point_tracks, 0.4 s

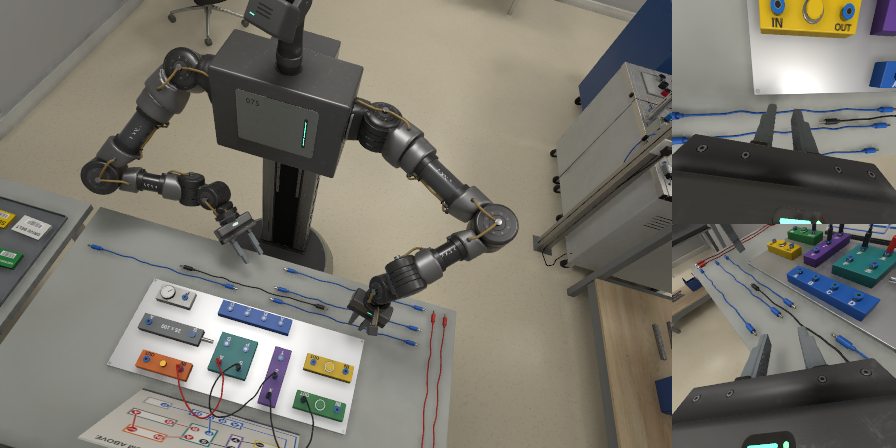R -250 94 1205, 50 85 16, -72 51 -46, 39. L 60 283 1145, -34 61 72, -86 -51 2, 22. Base. Camera 1986, 16 -54 -83
0: (229.8, 220.2, 1.186)
1: (259.4, 248.9, 1.219)
2: (243.5, 259.7, 1.192)
10: (373.0, 302.8, 1.059)
11: (349.5, 318.4, 1.146)
12: (362.3, 326.1, 1.145)
base: (0.000, 0.000, 0.000)

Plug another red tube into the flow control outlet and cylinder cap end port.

0: (234.1, 218.2, 1.198)
1: (263.7, 246.4, 1.230)
2: (248.1, 257.2, 1.203)
10: (407.4, 308.2, 1.066)
11: (386.3, 313.9, 1.174)
12: (399.4, 319.6, 1.174)
